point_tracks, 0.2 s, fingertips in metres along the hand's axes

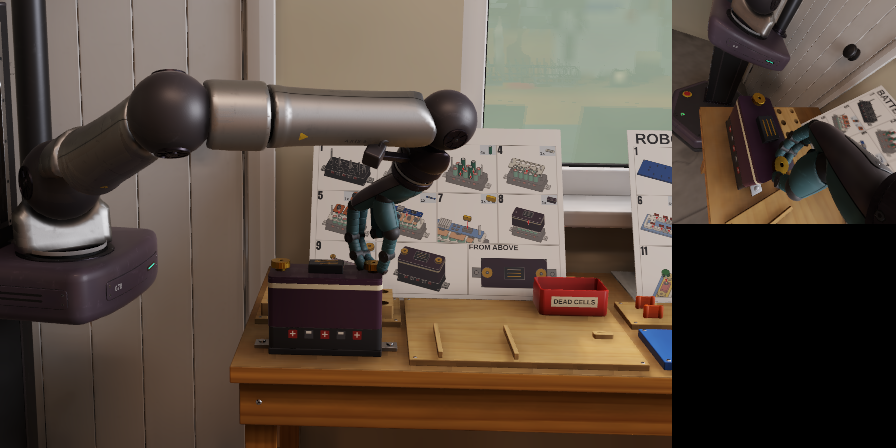R 50 52 1405, -2 98 22, -67 -17 72, 16, tips 14 29 124, 23 61 125, 6 59 125, -9 40 63, -21 39 57. Base. Camera 475, 1 -98 -22
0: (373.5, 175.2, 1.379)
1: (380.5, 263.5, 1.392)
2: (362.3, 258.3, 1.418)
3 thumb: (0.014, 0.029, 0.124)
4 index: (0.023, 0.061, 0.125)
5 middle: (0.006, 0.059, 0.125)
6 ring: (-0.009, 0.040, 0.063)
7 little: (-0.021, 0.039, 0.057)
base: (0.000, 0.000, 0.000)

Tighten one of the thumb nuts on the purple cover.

0: (372.9, 175.1, 1.379)
1: (375.7, 262.5, 1.396)
2: (367.0, 259.1, 1.414)
3 thumb: (0.019, 0.059, 0.112)
4 index: (0.020, 0.043, 0.118)
5 middle: (0.005, 0.044, 0.117)
6 ring: (-0.009, 0.040, 0.061)
7 little: (-0.021, 0.039, 0.055)
